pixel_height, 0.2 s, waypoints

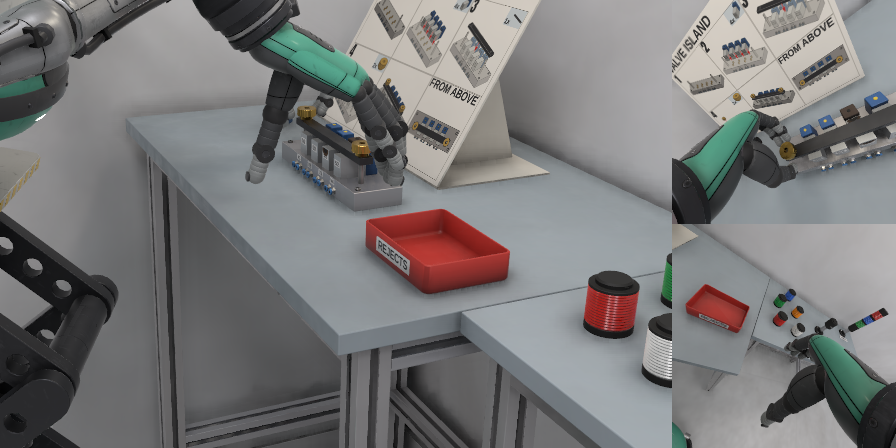R -5 280 851, 0 100 0, 98 0 18, 96, tips 15 -12 123, 21 106 124, 4 106 125, -13 107 122, -28 104 102. L -37 383 1446, -1 100 0, -82 -1 -58, 35, tips 15 -22 124, 24 -71 125, 6 -71 125, -10 -40 66, -22 -39 59. Camera 466, 1 36 93, 100 -2 0

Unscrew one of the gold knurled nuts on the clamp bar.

R322167187 L304107083499548500501t500500500i500500500m500500500r500500499l500500500
